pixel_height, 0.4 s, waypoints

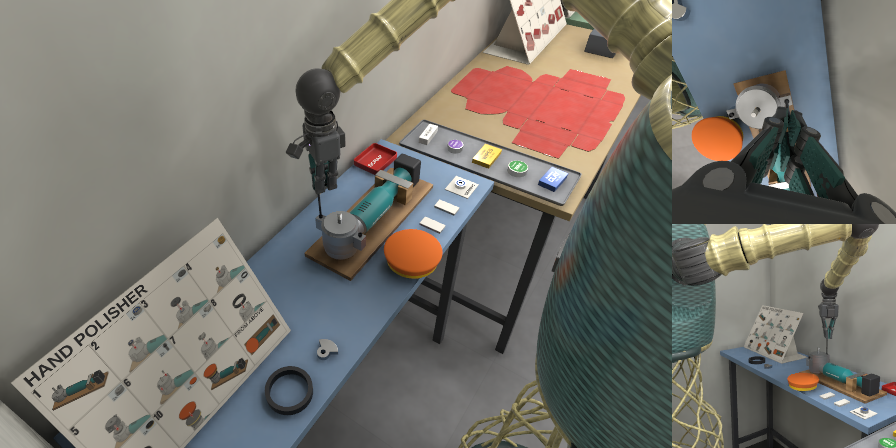R -55 730 865, 0 100 0, -40 0 92, 4. Base. Camera 929, -3 71 71, 100 4 0

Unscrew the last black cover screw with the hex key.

R324184191500481499496 B500500500
